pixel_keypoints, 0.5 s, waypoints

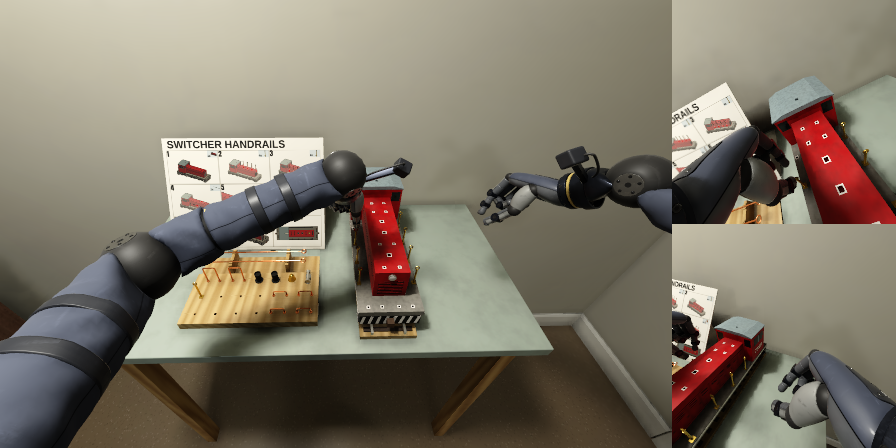R 310 -20 580, -50 61 62, -2 -72 70, 4, tips 15 32 125, 16 60 125, 6 43 74, -10 40 66, -21 39 59. L 44 -13 651, 17 71 69, 14 67 -73, 6, tips 15 -32 125, 15 -62 125, 7 -43 73, -10 -40 65, -21 -38 58. Base. Camera 1377, 0 -76 -65

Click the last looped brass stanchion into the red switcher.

R704421500t500500499i500500500m500500499r500500500l500500500 L498428484508500482506486490t500500500i500500500m499500501r500500501l500499501 B500500500
